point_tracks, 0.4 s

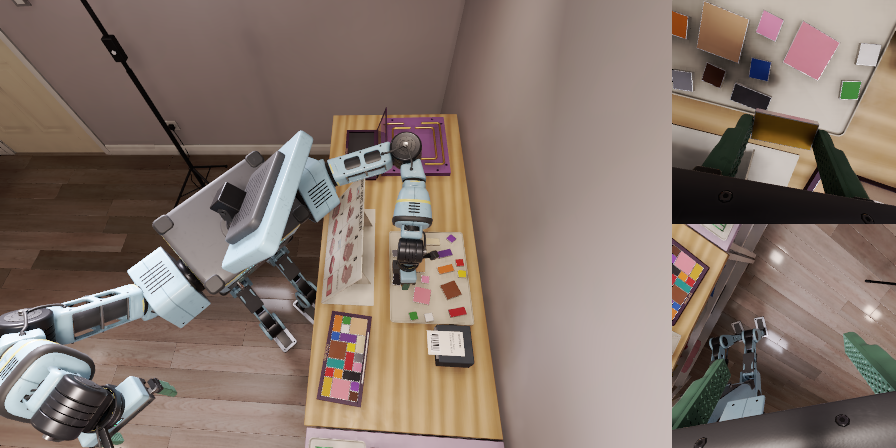R -378 375 720, 7 51 86, -72 62 -30, 110. L 233 184 1246, 8 51 86, -1 86 -51, 58. Base. Camera 1310, -7 -51 -86
0: (106.2, 409.1, 0.617)
1: (171.8, 388.2, 0.740)
2: (113.6, 439.5, 0.701)
10: (406.6, 262.1, 1.143)
11: (404.4, 287.8, 1.225)
12: (402.4, 266.3, 1.266)
base: (0.000, 0.000, 0.000)

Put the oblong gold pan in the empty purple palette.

0: (106.0, 409.0, 0.617)
1: (171.7, 388.2, 0.740)
2: (113.5, 439.4, 0.701)
10: (408.1, 231.3, 1.101)
11: (405.5, 259.3, 1.186)
12: (403.7, 239.3, 1.223)
